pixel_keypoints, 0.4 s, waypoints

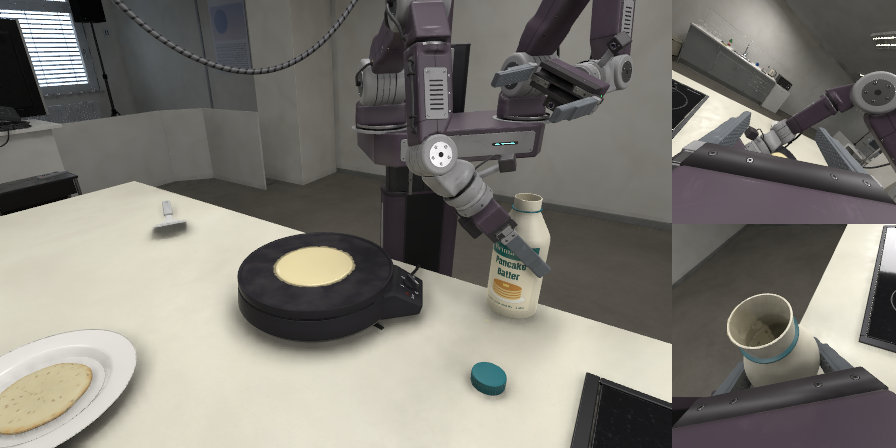R 344 56 691, 73 64 25, -3 40 -92, 86. L 317 -212 635, -83 31 -46, -54 -65 53, 110. Camera 1301, -4 -92 -40

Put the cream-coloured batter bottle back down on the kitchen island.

R647481500676521515707572483 L729292500659281500723337500
